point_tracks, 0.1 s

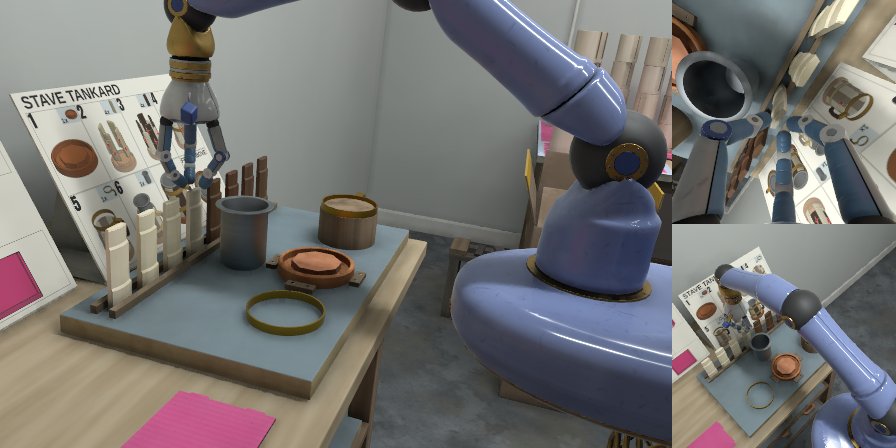R -227 -72 941, -9 94 33, -95 -18 27, 16, tips 0 -25 146, 10 6 147, -10 6 147. Base. Camera 1220, 9 -94 -33
0: (189.2, 98.2, 0.901)
1: (198.9, 178.2, 0.936)
2: (178.2, 174.4, 0.946)
3: (0.000, -0.025, 0.146)
4: (0.010, 0.006, 0.147)
5: (-0.010, 0.006, 0.147)
base: (0.000, 0.000, 0.000)

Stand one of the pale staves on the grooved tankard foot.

0: (189.0, 101.1, 0.902)
1: (198.6, 180.9, 0.937)
2: (178.1, 177.1, 0.947)
4: (0.010, 0.006, 0.146)
